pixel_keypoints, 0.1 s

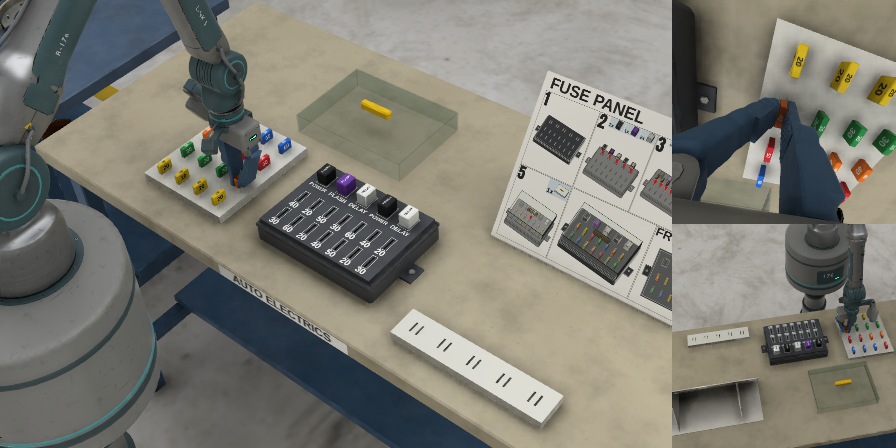R -181 -87 1813, 8 72 69, -75 -41 51, 8. Base. Camera 1221, -8 -71 -70

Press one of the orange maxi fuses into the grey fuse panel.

R393351497407429498399423496
